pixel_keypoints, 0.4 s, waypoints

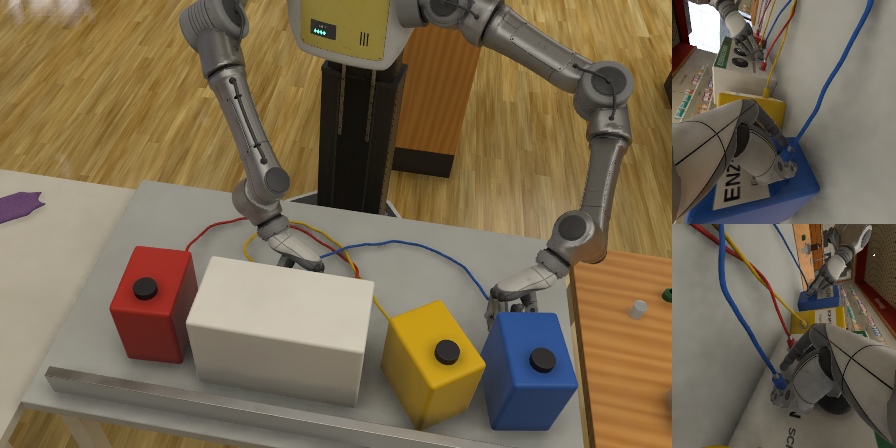R -76 160 1234, -14 98 13, 99 15 -8, 20, tips 14 23 133, 17 72 135, 7 47 71, -11 45 65. L 336 215 1210, -3 98 19, 100 2 4, 16, tips 15 -28 134, 16 -74 135, 7 -47 71, -11 -45 64. Base. Camera 1076, 5 -68 -74

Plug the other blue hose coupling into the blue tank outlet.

R469530500449616501472622500t500501500i499504500m500500509r500499506 L676575499681664500659664500t500503500i500499500m499501509r500502507 B500500500
